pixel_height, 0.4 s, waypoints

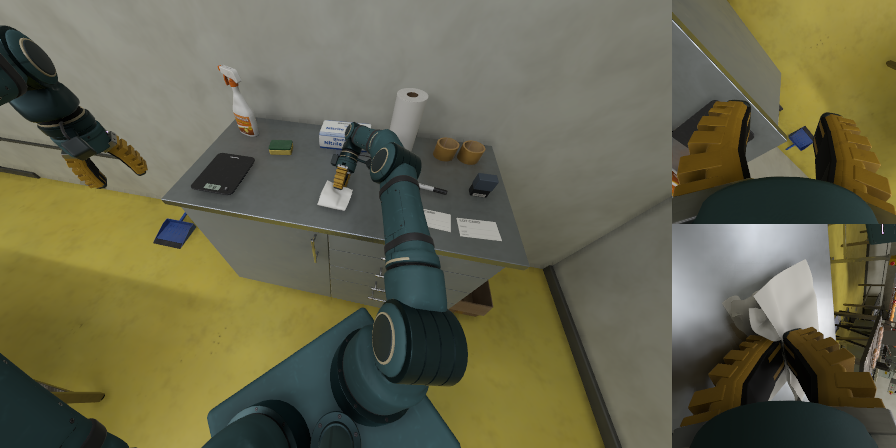R 12 577 597, -32 59 -74, -23 -81 -54, 1. L -444 310 359, 0 100 0, -84 0 -54, 51. Camera 607, 0 80 60, 100 0 0

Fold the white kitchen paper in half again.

R338186030500500500513 L118172297500500500498
